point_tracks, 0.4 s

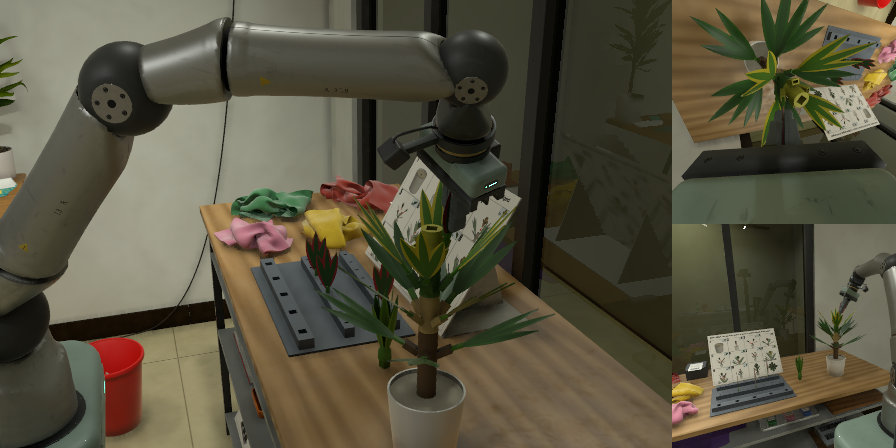R 147 -7 886, 5 67 74, -48 -63 61, 2. Base. Camera 703, -2 -93 -37
0: (460.8, 145.0, 0.797)
1: (458.4, 223.2, 0.879)
2: (448.3, 212.2, 0.892)
base: (0.000, 0.000, 0.000)

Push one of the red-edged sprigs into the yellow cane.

0: (458.3, 151.7, 0.803)
1: (455.8, 228.4, 0.885)
2: (446.6, 218.2, 0.898)
